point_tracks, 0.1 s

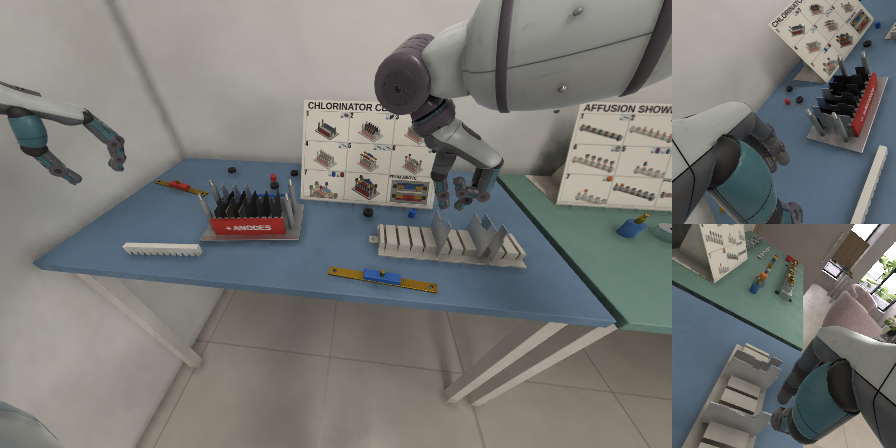R 238 -45 456, 6 77 64, 96 12 -24, 0, tips 22 44 153, 24 72 155, 8 54 93. L -506 -117 468, 0 76 65, -60 52 -61, 50, tips 22 -23 153, 30 -93 154, 6 -93 154. Camera 421, 0 -76 -65
0: (471.3, 141.9, 0.380)
1: (446.7, 200.2, 0.459)
2: (457.4, 201.2, 0.454)
3: (0.022, 0.044, 0.153)
4: (0.024, 0.072, 0.155)
5: (0.008, 0.054, 0.093)
10: (44.1, 103.6, 0.390)
11: (70.8, 173.6, 0.447)
12: (112.9, 161.2, 0.490)
13: (0.022, -0.023, 0.153)
14: (0.030, -0.093, 0.154)
15: (0.006, -0.093, 0.154)

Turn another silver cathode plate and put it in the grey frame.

0: (471.7, 153.0, 0.392)
1: (448.0, 208.2, 0.470)
2: (458.5, 209.5, 0.464)
10: (43.8, 103.4, 0.390)
11: (70.5, 173.4, 0.447)
12: (112.7, 161.0, 0.489)
13: (0.022, -0.022, 0.153)
14: (0.030, -0.092, 0.155)
